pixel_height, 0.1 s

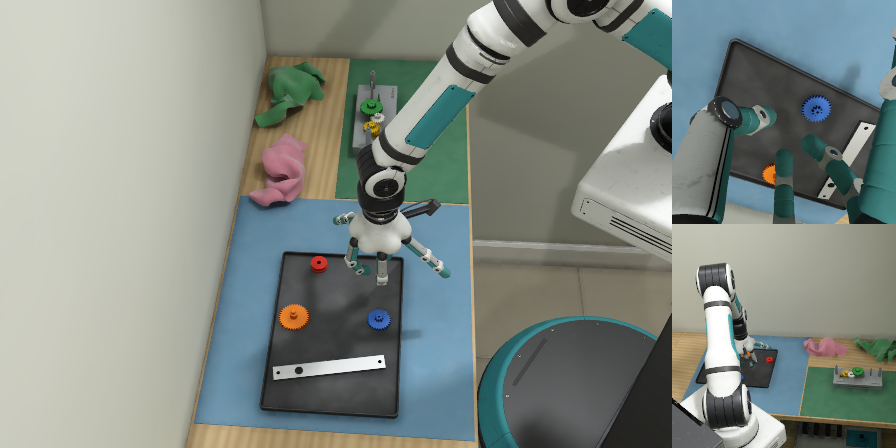R 45 1196 874, 0 100 1, -55 1 -84, 34, tips 0 -25 147, 113 -37 129, 15 21 147, -14 20 146, -113 -36 129. Camera 1307, -2 78 63, 100 3 0

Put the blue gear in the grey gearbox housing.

R379283103499490500499t500501499i500500500m500500500r500500500l501500500
